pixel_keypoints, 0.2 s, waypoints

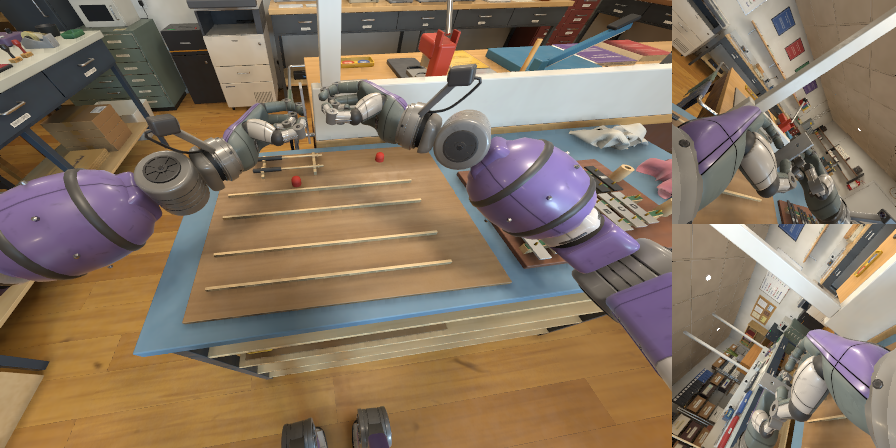R -29 -189 353, -99 11 -8, -13 -78 61, 17, tips 18 25 106, 17 69 108, 7 44 74, -10 40 66. L -44 -174 365, 99 -15 3, 13 79 -60, 10, tips 18 -29 106, 18 -64 108, 6 -44 63, -10 -43 56. Base. Head -8 52. Camera 410, 0 -62 -79

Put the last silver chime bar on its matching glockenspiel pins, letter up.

R582310509512326506508309514t500500500i500500500m500500499r500500500 L398354499472346509472336493t501494497i501508497m500500500r500500500 B500500500
